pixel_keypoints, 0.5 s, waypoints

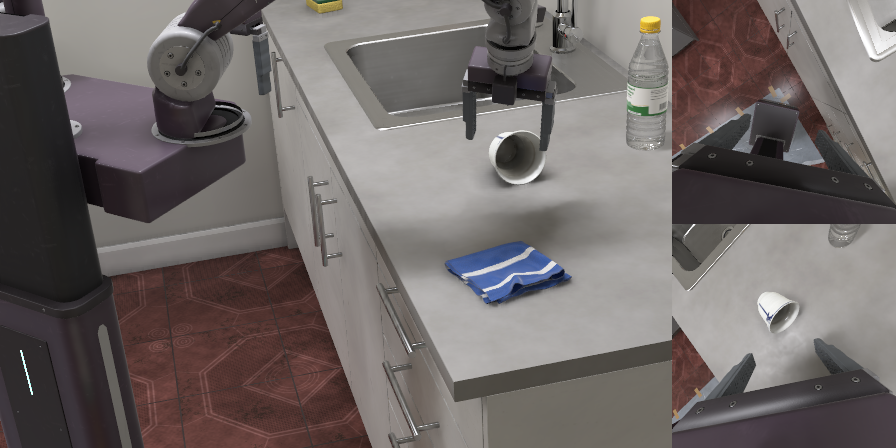R 257 -134 1680, 9 66 74, 95 17 -27, 100. L -173 -247 1951, 8 89 46, 83 19 -52, 110. Camera 787, -9 -89 -46

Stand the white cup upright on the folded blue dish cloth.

R689273516632354508712332540 L392188500
